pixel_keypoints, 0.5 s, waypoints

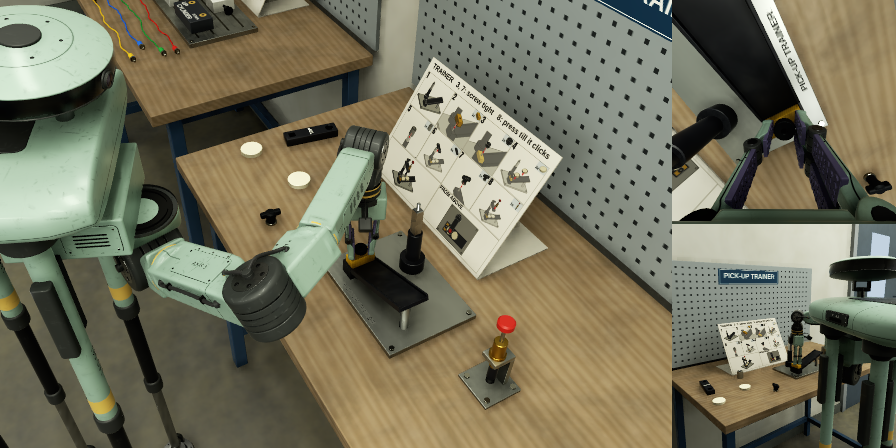R 51 44 1342, -1 72 69, -100 0 -1, 26. Base. Camera 1037, 1 -73 -69

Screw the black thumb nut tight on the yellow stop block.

R526465500537527503512534496 B499500500
